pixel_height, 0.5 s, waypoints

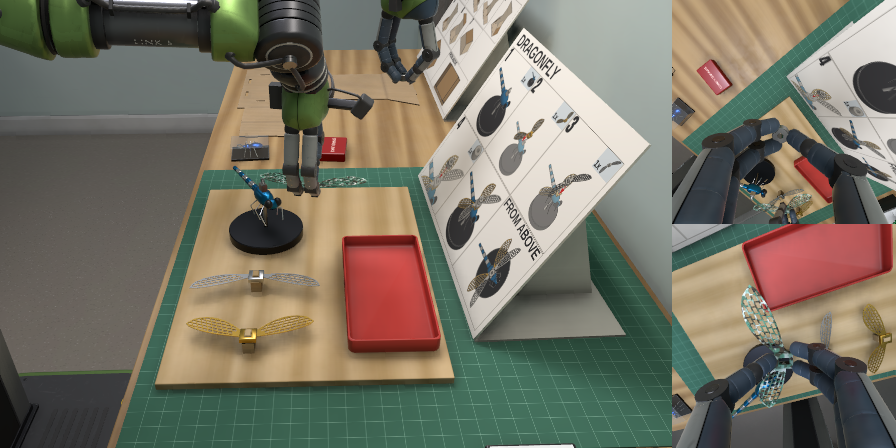R -38 408 737, 0 100 0, -19 0 -98, 15, tips 0 -17 144, 12 15 146, -12 16 146. L 107 333 944, 0 100 0, 75 0 -66, 5, tips 0 11 144, 12 -13 146, -12 -9 145. Base. Camera 544, 0 54 84, 100 0 0

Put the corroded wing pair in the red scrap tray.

R343200128500554499485t500507498i500492497m500495499 L404072211500500500496t500484493i500517492m500510495 B500500500
